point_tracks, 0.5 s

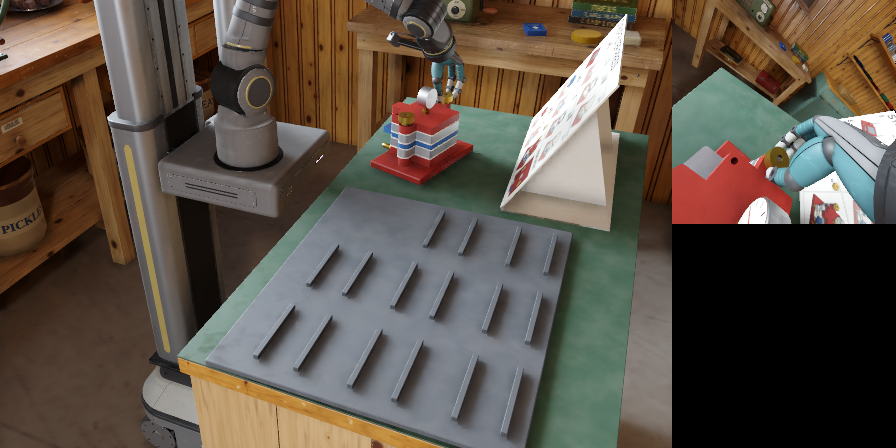R 225 -267 1375, 0 84 55, 69 -40 60, 22, tips 12 22 104, 18 58 105, 3 57 104. Base. Camera 657, -1 -84 -55
0: (449.3, 36.4, 1.309)
1: (437.8, 96.8, 1.362)
2: (450.1, 91.1, 1.388)
3: (0.012, 0.022, 0.104)
4: (0.018, 0.058, 0.105)
5: (0.003, 0.057, 0.104)
base: (0.000, 0.000, 0.000)

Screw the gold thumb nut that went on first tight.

0: (449.8, 35.5, 1.308)
1: (439.5, 94.6, 1.367)
2: (449.3, 91.6, 1.381)
3: (0.017, 0.046, 0.096)
4: (0.017, 0.040, 0.099)
5: (0.003, 0.049, 0.102)
